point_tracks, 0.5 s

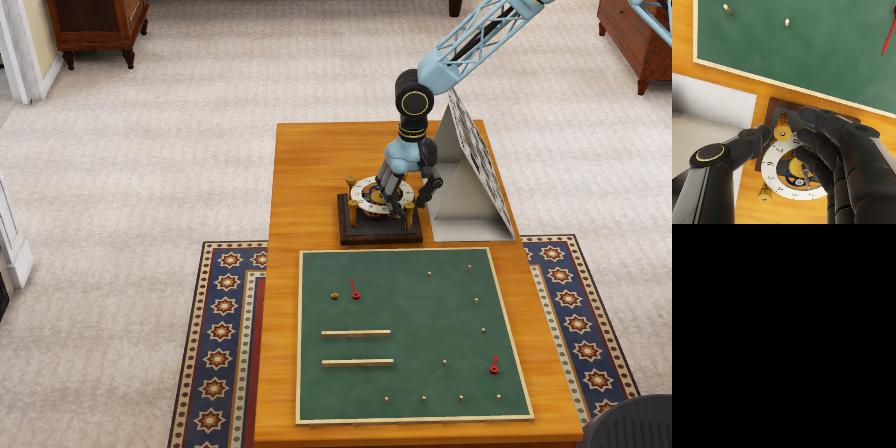R 167 -52 1870, 1 79 61, -97 15 -18, 33, tips 0 -29 176, 30 27 178, 0 28 178, -30 27 178. Camera 1205, -1 -79 -61
0: (410.0, 156.2, 1.797)
1: (418.8, 198.6, 1.875)
2: (396.6, 202.1, 1.865)
3: (0.000, -0.029, 0.176)
4: (0.030, 0.027, 0.178)
5: (0.000, 0.028, 0.178)
6: (-0.030, 0.027, 0.178)

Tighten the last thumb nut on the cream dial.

0: (410.6, 151.0, 1.790)
1: (415.7, 190.4, 1.878)
2: (400.6, 200.5, 1.848)
4: (0.030, 0.026, 0.177)
6: (-0.030, 0.026, 0.178)
